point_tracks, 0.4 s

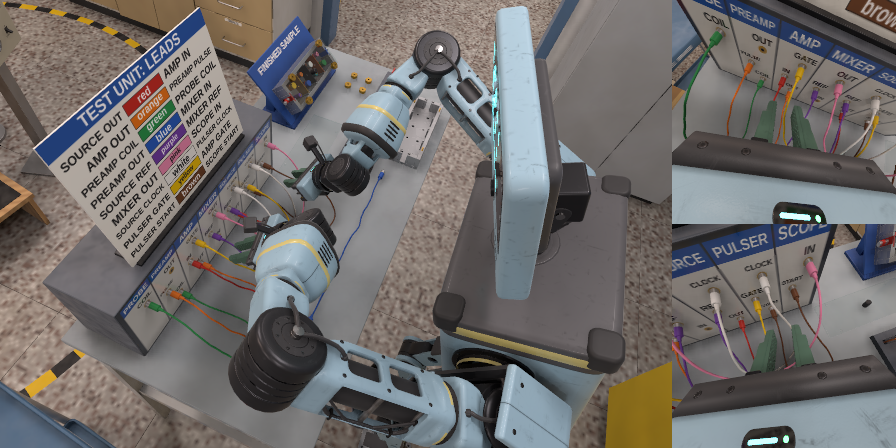R -106 -112 1111, -63 -4 77, 55 -72 41, 22. L -204 60 945, -77 21 60, 22 -80 56, 22. Base. Camera 1895, 10 -56 -82
0: (321.6, 175.8, 1.018)
1: (286.8, 183.7, 1.102)
2: (297.0, 171.9, 1.120)
10: (277.6, 240.9, 0.873)
11: (241.0, 243.3, 0.957)
12: (234.3, 259.8, 0.933)
base: (0.000, 0.000, 0.000)

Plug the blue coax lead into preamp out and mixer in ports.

0: (339.5, 174.8, 1.054)
1: (307.5, 177.4, 1.147)
2: (324.7, 166.5, 1.167)
10: (295.4, 247.0, 0.909)
11: (253.9, 257.4, 0.980)
12: (253.8, 278.8, 0.951)
